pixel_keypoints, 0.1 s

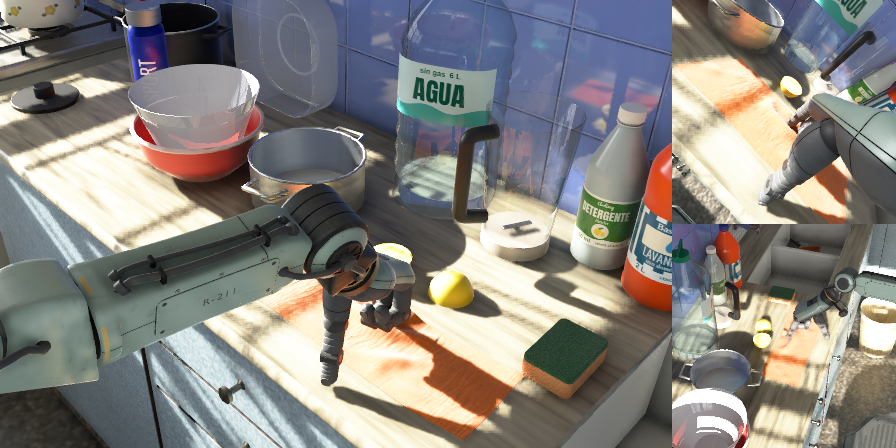R 28 141 915, -2 85 53, 52 -44 73, 83, tips 19 -13 147, 20 126 148, 8 53 90, -13 48 80. Camera 643, 0 -83 -55

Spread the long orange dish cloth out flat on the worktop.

R532546507505703504547631507t500500500i500506497m500500501r500500501
